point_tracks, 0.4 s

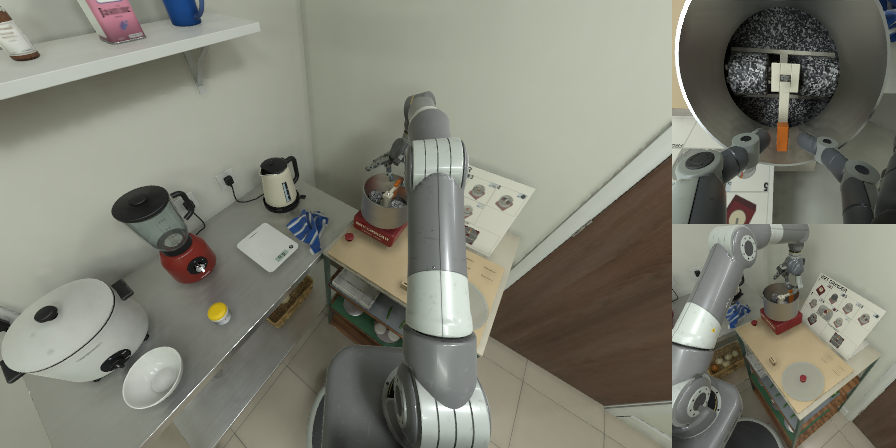R 245 -175 954, -4 63 77, -79 -49 36, 30, tips 0 -28 176, 30 122 159, 0 25 178, -30 124 158. Base. Camera 1745, 0 -64 -76
0: (405.4, 152.4, 0.861)
1: (402.8, 181.3, 0.945)
2: (391.7, 175.9, 0.963)
3: (0.000, -0.028, 0.176)
4: (0.030, 0.122, 0.159)
5: (0.000, 0.025, 0.178)
6: (-0.030, 0.124, 0.158)
base: (0.000, 0.000, 0.000)

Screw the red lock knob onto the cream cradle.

0: (404.3, 137.1, 0.801)
1: (404.1, 170.5, 0.881)
2: (387.8, 162.9, 0.906)
3: (0.000, -0.040, 0.176)
4: (0.030, 0.125, 0.157)
5: (0.000, 0.038, 0.178)
6: (-0.030, 0.125, 0.157)
